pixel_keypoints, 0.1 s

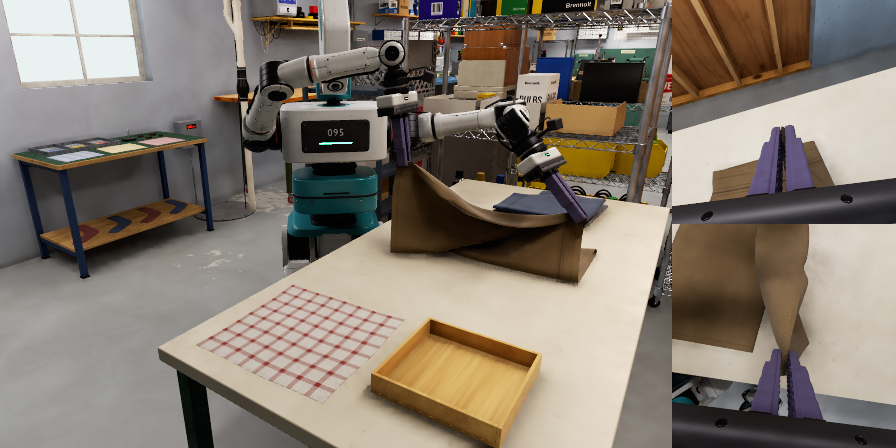R 173 -161 1217, 15 96 25, -58 29 -76, 9. L 546 -19 1071, 50 83 -23, -72 25 -65, 5. Base. Camera 499, -2 -94 -34

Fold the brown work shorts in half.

R558333497565403494562406500 L707422492737490492740487488 B500500512
